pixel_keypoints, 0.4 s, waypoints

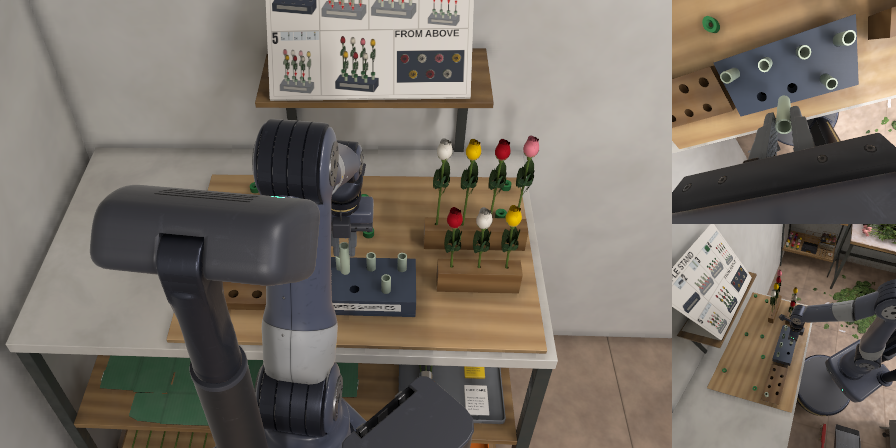R 16 48 1385, 4 69 72, 100 2 -7, 19. Base. Camera 2014, -5 -69 -72

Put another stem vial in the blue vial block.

R514494520507558519524559519
